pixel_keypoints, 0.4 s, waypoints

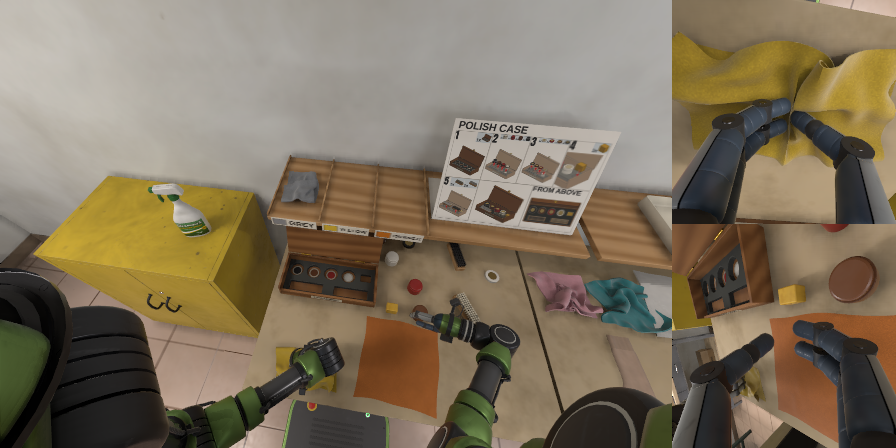R 266 306 869, -53 11 84, 76 51 41, 19, tips 0 -18 145, 12 17 146, -12 17 146. L -93 476 884, 0 60 80, -99 -8 6, 0, tips 0 15 145, 12 -2 146, -12 -3 146. Base. Camera 1811, 0 -60 -80

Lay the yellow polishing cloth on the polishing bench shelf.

R612650500575634498585643502t500499500i500500500m500500500 L466700472468710475471711476t500492498i500505497m500506498 B500500500
